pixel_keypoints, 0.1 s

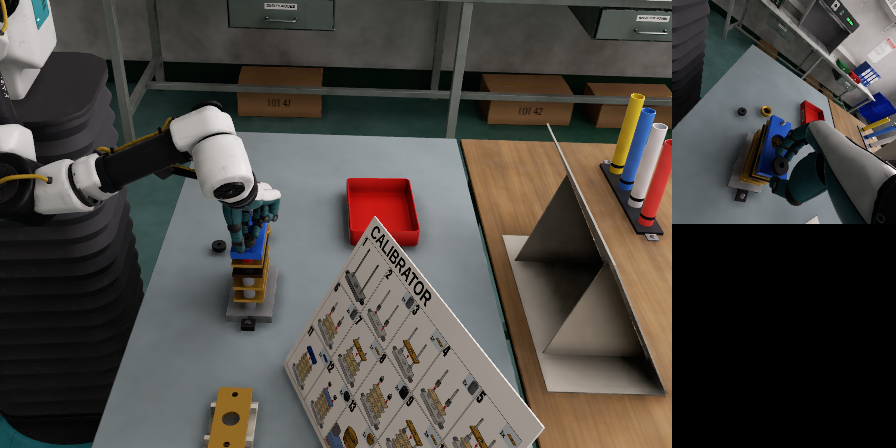R -149 21 1183, -3 81 58, 24 -56 79, 29, tips 15 23 124, 25 68 126, 5 67 126, -10 42 56, -22 42 51. Base. Camera 1683, 3 -81 -58

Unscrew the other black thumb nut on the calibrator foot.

R406426499397533497421504502t500494500i499509499m501511499r500498506l500499504 B500500500
